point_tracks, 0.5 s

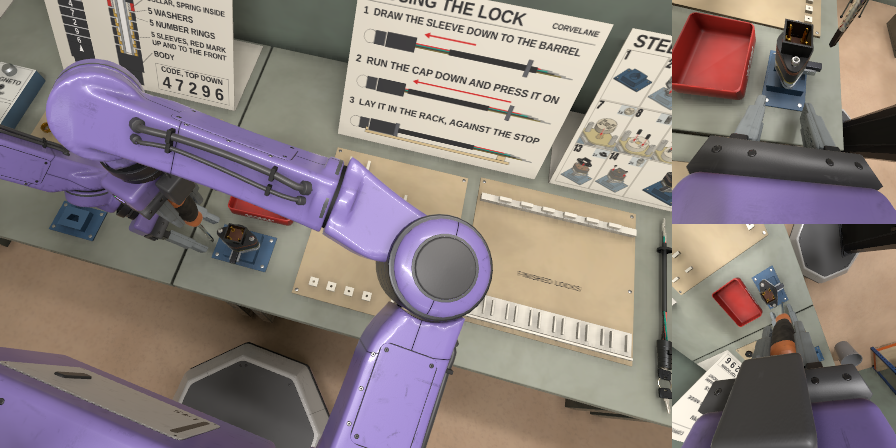R -210 -25 580, 2 38 92, -52 79 -32, 30. L -247 17 802, 74 42 52, -27 90 -35, 50. Base. Camera 787, 0 -36 -93
0: (142.8, 159.3, 0.469)
1: (192.7, 190.9, 0.588)
2: (169.4, 219.2, 0.572)
10: (142.5, 203.7, 0.740)
11: (197.5, 248.9, 0.790)
12: (211.3, 215.6, 0.814)
base: (0.000, 0.000, 0.000)

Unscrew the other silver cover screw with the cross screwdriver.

0: (139.6, 158.6, 0.469)
1: (183.1, 198.7, 0.583)
2: (172.9, 209.6, 0.577)
10: (143.1, 203.7, 0.740)
11: (198.0, 248.9, 0.791)
12: (211.8, 215.6, 0.815)
